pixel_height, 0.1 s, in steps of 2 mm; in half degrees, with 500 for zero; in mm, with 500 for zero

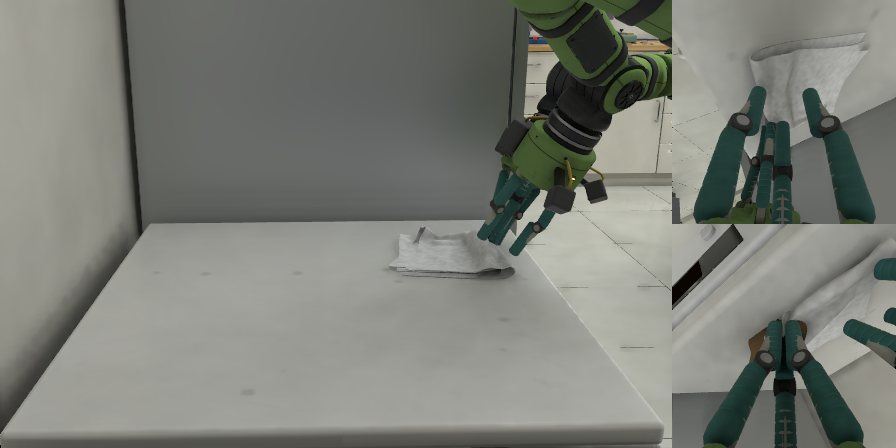R 215 326 1020, -47 86 -20, 5 -20 -98, 4. L 208 299 943, -41 87 26, -85 -27 -45, 38. Camera 1199, 0 29 96, 100 0 0

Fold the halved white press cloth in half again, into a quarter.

R494234437500500500496 L485220455499500476500
